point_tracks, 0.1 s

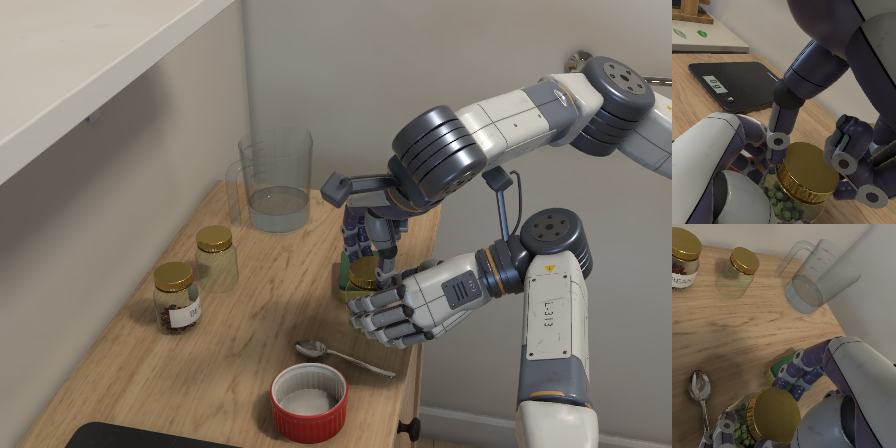R 43 51 888, 0 85 53, -42 -48 77, 42, tips 16 18 124, 24 75 126, 5 74 125, -10 40 60, -21 40 54. L 48 86 904, -66 15 73, 64 -40 66, 51, tips 15 -14 125, 20 -80 125, 4 -80 125, -13 -75 122, -28 -75 109. Camera 656, 0 -85 -53
0: (372.8, 177.3, 0.825)
1: (382.3, 278.9, 0.864)
2: (359.0, 252.1, 0.912)
3: (0.016, 0.018, 0.124)
4: (0.024, 0.075, 0.126)
5: (0.005, 0.074, 0.125)
6: (-0.010, 0.040, 0.060)
7: (-0.021, 0.040, 0.054)
10: (449.8, 283.9, 0.816)
11: (390.9, 280.0, 0.927)
12: (355.8, 306.7, 0.880)
13: (0.015, -0.014, 0.125)
14: (0.020, -0.080, 0.125)
15: (0.004, -0.080, 0.125)
16: (-0.013, -0.075, 0.122)
17: (-0.028, -0.075, 0.109)

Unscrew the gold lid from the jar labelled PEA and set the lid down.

0: (372.8, 176.9, 0.823)
1: (381.7, 274.6, 0.870)
2: (359.6, 255.7, 0.903)
3: (0.019, 0.062, 0.107)
4: (0.021, 0.051, 0.118)
5: (0.005, 0.052, 0.117)
6: (-0.010, 0.041, 0.057)
7: (-0.021, 0.041, 0.052)
10: (442.2, 290.0, 0.805)
11: (390.5, 284.1, 0.918)
12: (357.4, 302.5, 0.886)
13: (0.017, -0.059, 0.110)
14: (0.020, -0.053, 0.119)
15: (0.005, -0.064, 0.121)
16: (-0.012, -0.069, 0.120)
